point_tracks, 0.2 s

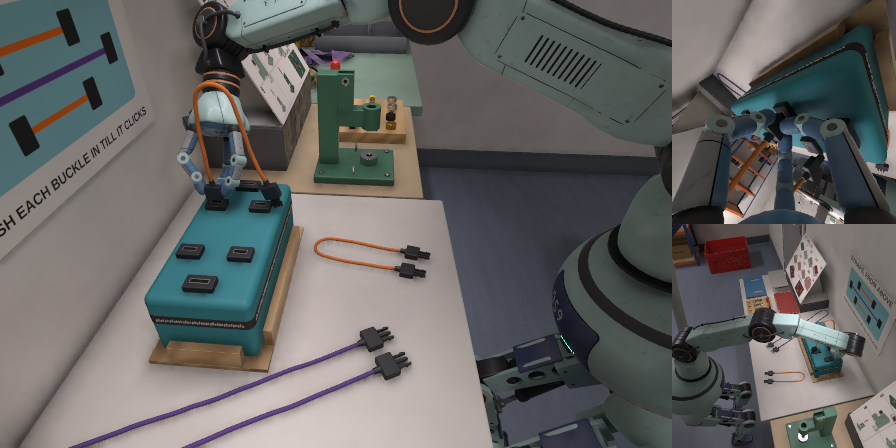R -192 -58 661, -4 100 -1, 93 5 37, 14, tips 0 -20 145, 3 2 138, -18 12 145. Base. Camera 499, 0 -80 -61
0: (219.3, 113.0, 0.662)
1: (204.7, 186.2, 0.654)
2: (226.6, 187.8, 0.667)
3: (0.000, -0.020, 0.145)
4: (0.003, 0.002, 0.138)
5: (-0.018, 0.012, 0.145)
base: (0.000, 0.000, 0.000)

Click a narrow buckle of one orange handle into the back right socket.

0: (217.8, 115.1, 0.656)
1: (209.7, 189.9, 0.660)
2: (222.5, 190.4, 0.667)
3: (0.000, 0.003, 0.132)
4: (-0.006, -0.003, 0.132)
5: (0.005, -0.011, 0.127)
